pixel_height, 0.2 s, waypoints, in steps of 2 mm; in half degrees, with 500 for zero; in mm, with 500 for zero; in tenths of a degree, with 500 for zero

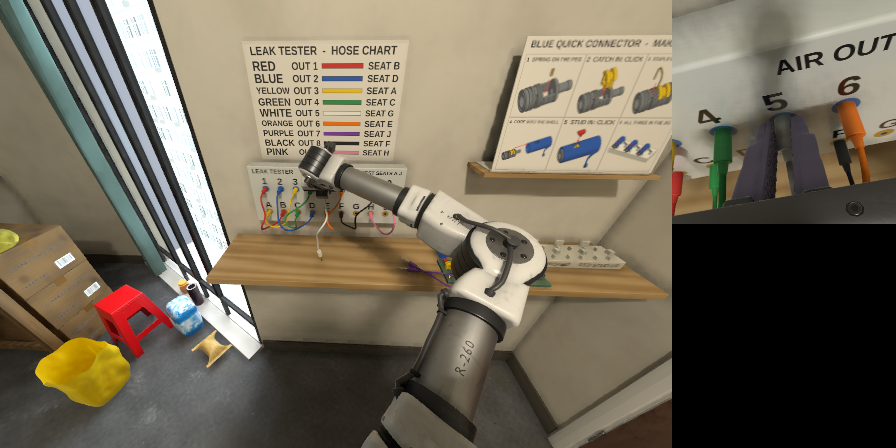R -32 291 656, 4 61 79, 100 0 -5, 13. Base. Camera 1365, 0 54 84, 100 0 0

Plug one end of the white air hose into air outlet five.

R325189536502500500487 B500500500
